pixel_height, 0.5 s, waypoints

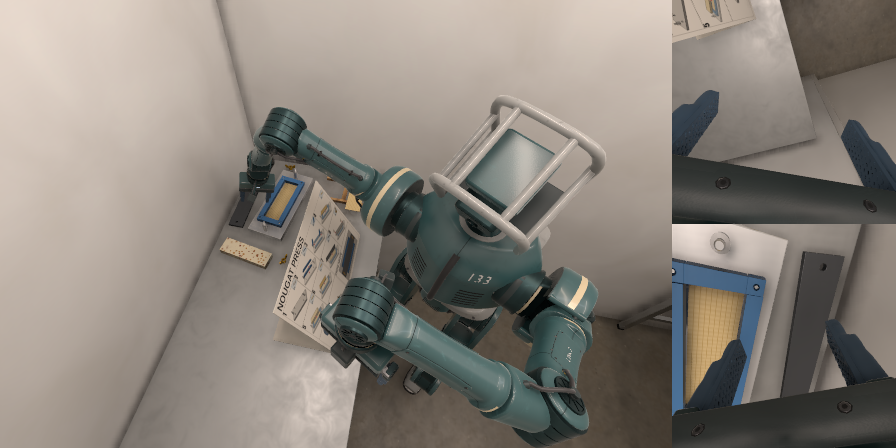R -276 963 747, -25 96 9, -96 -24 -14, 72. L 35 618 149, 0 100 0, 74 0 -67, 110. Base. Camera 1073, 0 83 55, 100 0 0

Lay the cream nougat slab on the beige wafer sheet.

R242212104516461512500 L354351455 B500500500
